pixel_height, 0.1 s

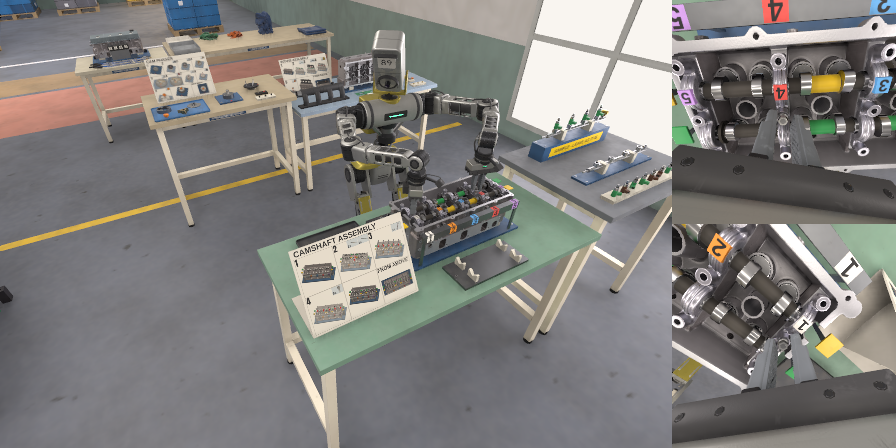R 268 851 1151, 0 100 0, -13 0 -99, 18. L 552 853 1299, 0 100 0, -98 0 -18, 18. Base. Camera 1042, -2 62 78, 100 3 0

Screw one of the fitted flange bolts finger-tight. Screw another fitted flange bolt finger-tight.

R412208190500442500500 L475185189500442500500 B500500500
